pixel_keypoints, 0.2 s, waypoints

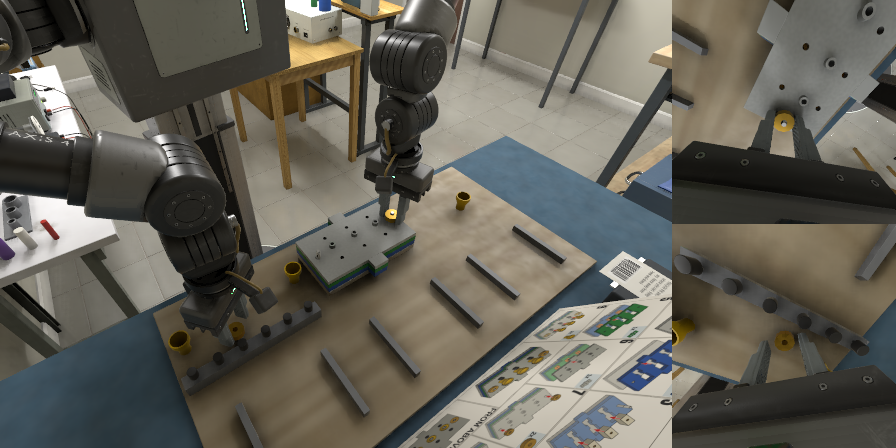R -161 159 574, 1 71 71, -28 68 -68, 40. L 109 -20 705, 1 70 71, -79 -43 43, 25. Camera 554, -1 -71 -71

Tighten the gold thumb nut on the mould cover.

R381585509407628507389677508 L562407501551480493559485508
